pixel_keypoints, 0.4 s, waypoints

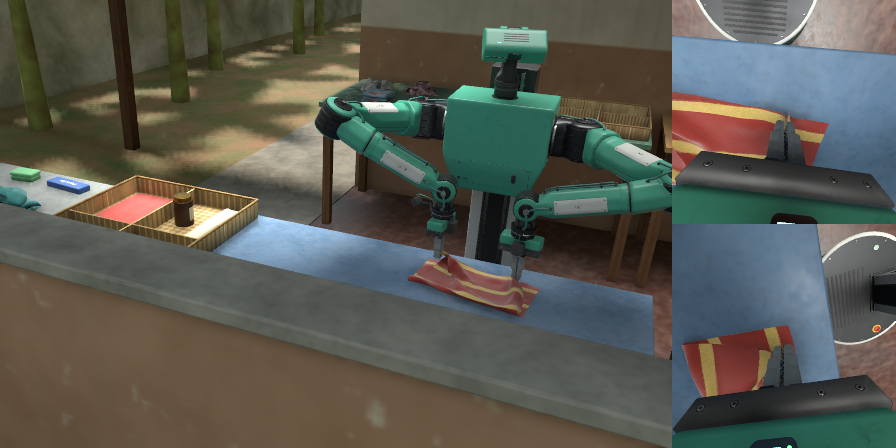R 304 87 1930, -3 91 41, 49 -35 80, 2. L 509 141 1826, -2 91 41, 87 22 -44, 3. Base. Camera 903, 2 -91 -41

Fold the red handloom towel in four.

R606486498600544496605538499 L686516498686575497675571499 B500500500
